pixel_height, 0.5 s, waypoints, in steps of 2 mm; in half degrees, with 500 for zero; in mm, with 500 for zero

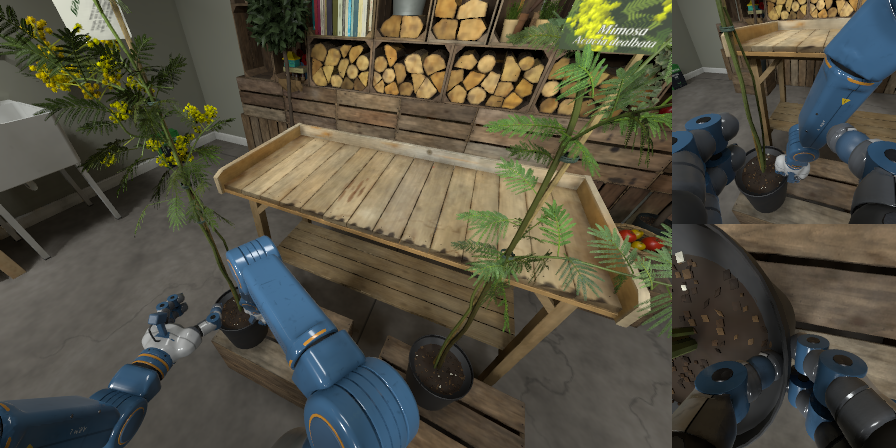R -285 901 525, -14 96 25, 92 22 -31, 0, tips 0 -11 115, 15 11 120, -16 8 119. L -314 524 321, 14 18 97, 99 0 -15, 65, tips 0 45 116, 15 -43 117, -15 -43 117. Camera 1374, 0 65 76, 100 0 0

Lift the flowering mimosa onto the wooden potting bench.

R275315237500482500500t500516488i500483490m501491495 L200303424500500501501t500501500i500500500m500500500
